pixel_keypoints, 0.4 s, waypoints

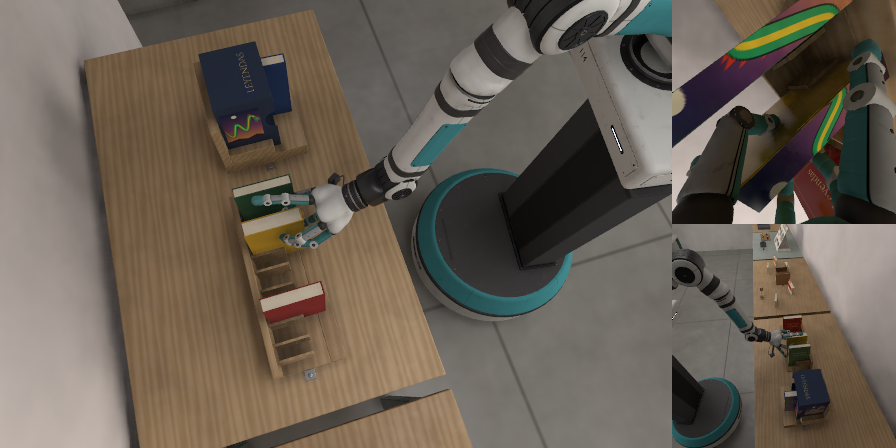R -105 10 957, -87 40 29, 30 90 -32, 27, tips 0 -21 145, 104 -34 137, 10 19 144, -10 19 144, -105 -34 136. Base. Camera 1039, 2 -34 -94

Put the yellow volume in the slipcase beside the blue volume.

R501469496449493494453514499t500530479i489503506m491475485r509476485l511503507 B500500500
